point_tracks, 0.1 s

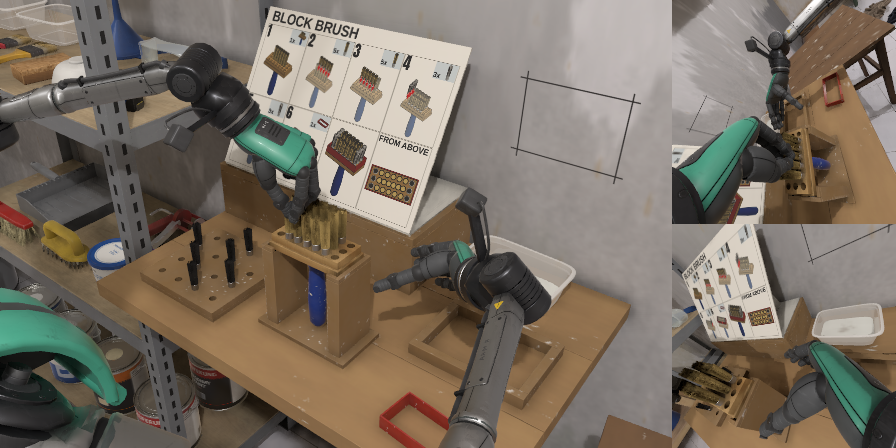R 91 63 928, -79 20 59, 52 -30 80, 96, tips 15 -12 123, 21 106 124, 4 106 125, -12 107 122, -28 104 102. L -60 -19 917, 8 74 67, -96 -12 26, 0, tips 16 -43 124, 24 -51 125, 5 -43 120, -10 -43 56, -22 -42 51. Base. Camera 692, -1 -85 -53
0: (480.7, 253.9, 0.858)
1: (381.4, 284.8, 0.882)
2: (418.8, 254.6, 0.974)
3: (0.015, -0.012, 0.123)
4: (0.021, 0.106, 0.124)
5: (0.004, 0.106, 0.125)
6: (-0.012, 0.107, 0.122)
7: (-0.028, 0.104, 0.102)
10: (278.7, 136.2, 0.837)
11: (284.2, 208.4, 0.920)
12: (298.1, 210.1, 0.915)
13: (0.016, -0.043, 0.124)
14: (0.024, -0.051, 0.125)
15: (0.005, -0.043, 0.120)
16: (-0.010, -0.043, 0.056)
17: (-0.022, -0.042, 0.051)
base: (0.000, 0.000, 0.000)

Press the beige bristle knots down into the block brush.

0: (481.2, 254.0, 0.859)
1: (382.0, 284.8, 0.883)
2: (419.2, 254.7, 0.976)
6: (-0.013, 0.107, 0.122)
10: (279.1, 134.2, 0.838)
11: (283.6, 206.9, 0.920)
12: (297.5, 208.7, 0.915)
13: (0.016, -0.053, 0.121)
14: (0.023, -0.046, 0.123)
15: (0.005, -0.046, 0.123)
16: (-0.010, -0.042, 0.056)
17: (-0.021, -0.041, 0.051)
